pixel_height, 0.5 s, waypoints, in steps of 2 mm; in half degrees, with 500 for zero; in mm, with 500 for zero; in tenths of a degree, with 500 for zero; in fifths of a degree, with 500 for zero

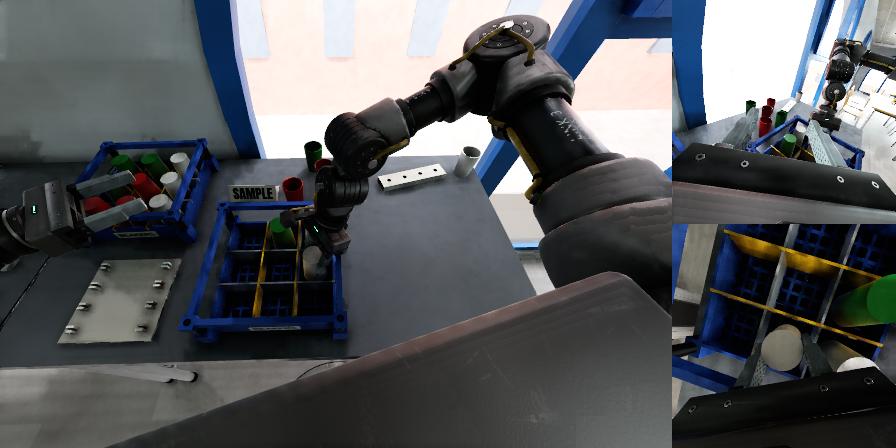R -50 520 276, -28 94 -18, -53 0 85, 47. L -338 309 287, 80 7 60, 60 1 -80, 68. Base. Head -17 54. Camera 1451, 0 81 58, 100 0 0

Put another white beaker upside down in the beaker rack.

R313257465500500500513 L129191571 B500500500
